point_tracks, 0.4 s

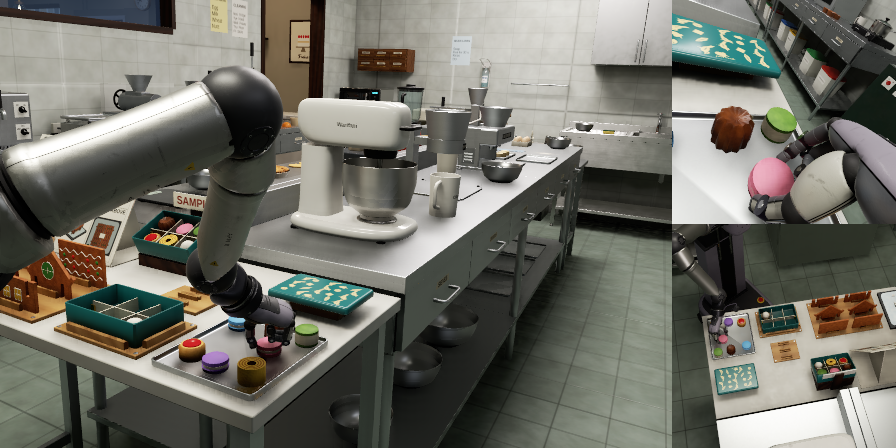R -107 191 944, -14 80 59, 96 -4 28, 24, tips 13 13 104, 12 62 105, 5 37 60, -8 34 53. Base. Camera 441, 4 -97 -25
0: (275.0, 286.0, 0.874)
1: (255.6, 341.4, 0.938)
2: (282.2, 338.8, 0.951)
3: (0.013, 0.013, 0.104)
4: (0.012, 0.062, 0.105)
5: (0.005, 0.037, 0.060)
6: (-0.008, 0.034, 0.053)
base: (0.000, 0.000, 0.000)

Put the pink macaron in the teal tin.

0: (272.4, 261.4, 0.865)
1: (257.6, 318.5, 0.932)
2: (275.3, 317.0, 0.940)
3: (0.013, 0.020, 0.104)
4: (0.014, 0.056, 0.105)
5: (0.005, 0.037, 0.057)
6: (-0.008, 0.034, 0.051)
